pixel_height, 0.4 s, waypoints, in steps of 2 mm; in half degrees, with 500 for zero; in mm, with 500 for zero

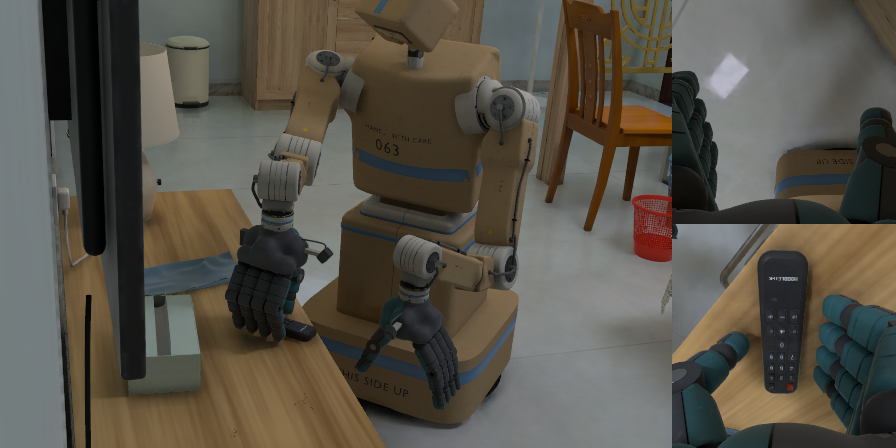R -75 775 1523, -1 100 0, -47 -1 -88, 72, tips 0 -51 180, 43 48 183, 14 48 183, -14 48 183, -43 48 183. L 198 935 1588, 0 100 1, -89 0 46, 156, tips 0 97 180, 43 -93 183, 14 -93 183, -14 -93 183, -43 -93 183. Camera 1268, 2 36 93, 100 -6 0

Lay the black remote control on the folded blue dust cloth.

R272313244500500500501t500500500i500501500m500501500r500501500l500501500 L404374166
